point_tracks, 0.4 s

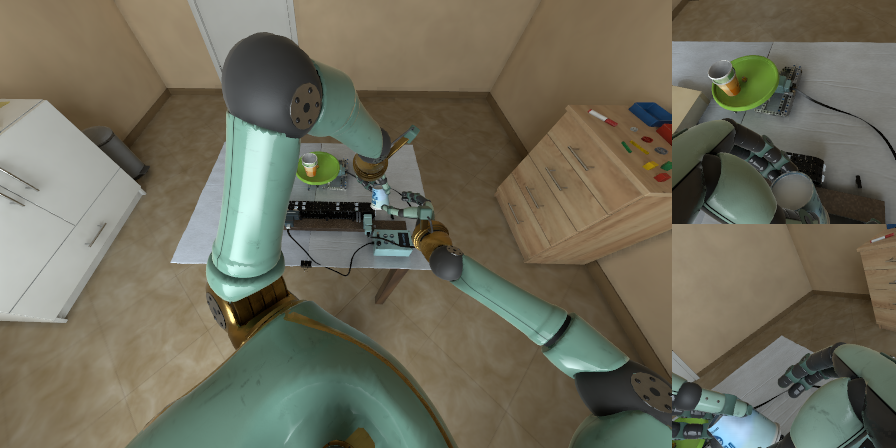R 142 -52 525, -64 -36 67, 76 -42 50, 61, tips 13 2 105, 18 76 106, 3 77 105. L 106 -88 548, 54 48 69, 57 39 -72, 32, tips 13 -16 105, 18 -59 106, 3 -61 106. Camera 1382, 0 -53 -85
0: (445.4, 218.8, 0.444)
1: (384.2, 207.5, 0.505)
2: (405.9, 194.5, 0.545)
3: (0.013, 0.002, 0.105)
4: (0.018, 0.076, 0.106)
5: (0.003, 0.077, 0.105)
10: (354.9, 152.6, 0.465)
11: (386.1, 189.9, 0.529)
12: (371.1, 184.1, 0.566)
13: (0.013, -0.016, 0.105)
14: (0.018, -0.059, 0.106)
15: (0.003, -0.061, 0.106)

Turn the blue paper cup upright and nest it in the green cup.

0: (425.8, 212.9, 0.474)
1: (370.4, 202.4, 0.535)
2: (391.8, 190.5, 0.574)
3: (0.013, 0.003, 0.105)
4: (0.018, 0.075, 0.106)
5: (0.003, 0.075, 0.105)
10: (354.6, 152.5, 0.465)
11: (385.5, 189.6, 0.531)
12: (371.2, 184.1, 0.566)
13: (0.013, -0.017, 0.105)
14: (0.018, -0.058, 0.106)
15: (0.004, -0.059, 0.105)
